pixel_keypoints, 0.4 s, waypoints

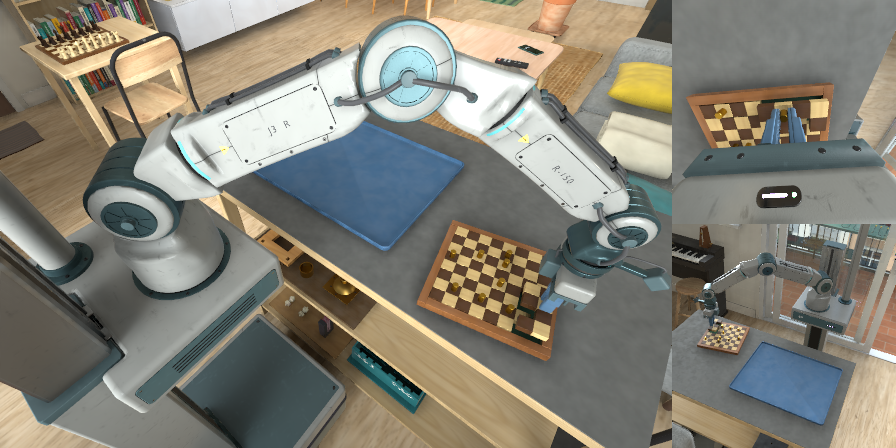R 383 139 632, 3 67 74, -48 66 -58, 11. Base. Camera 637, -3 -67 -74

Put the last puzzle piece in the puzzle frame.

R738562516708612509706626519 B500500500
